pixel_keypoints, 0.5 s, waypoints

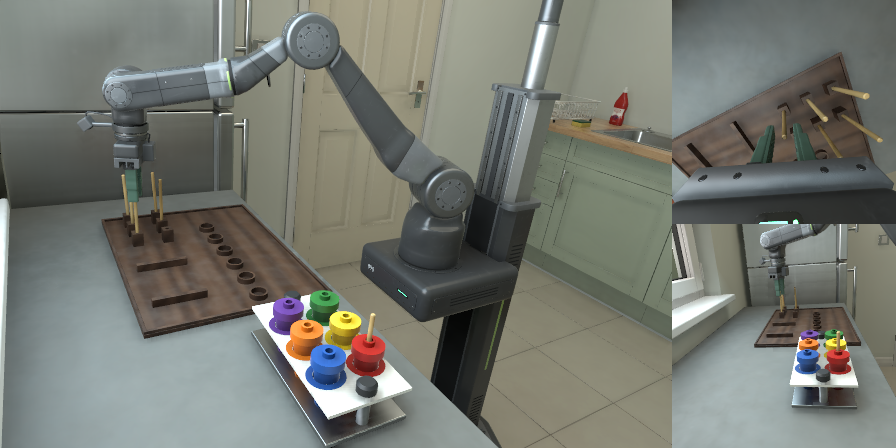R -430 -65 1068, -10 92 39, -15 -40 90, 26. Base. Camera 523, 9 -92 -39

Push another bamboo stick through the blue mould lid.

R297382507297469506302458506 B500499500
